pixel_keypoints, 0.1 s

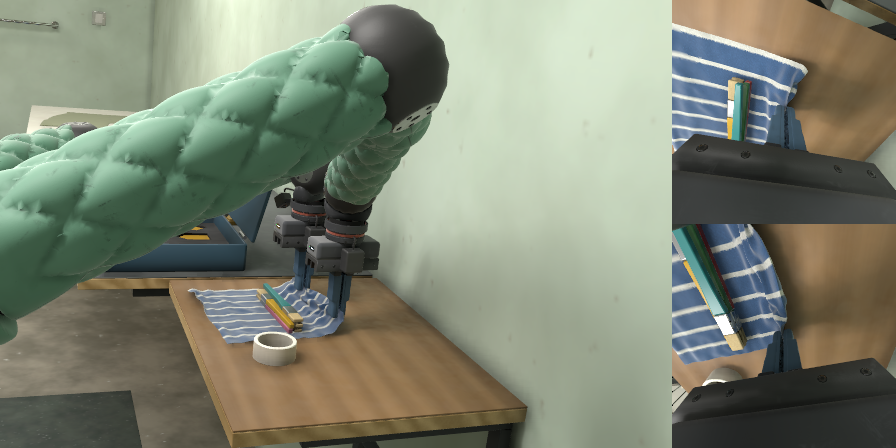R 1 140 1259, -11 96 24, 90 -1 43, 2. L -61 106 1375, -11 96 25, 91 -1 42, 2. Camera 476, 11 -96 -24

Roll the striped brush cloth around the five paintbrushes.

R505513495490618494505616496 L469483497470578497456579496
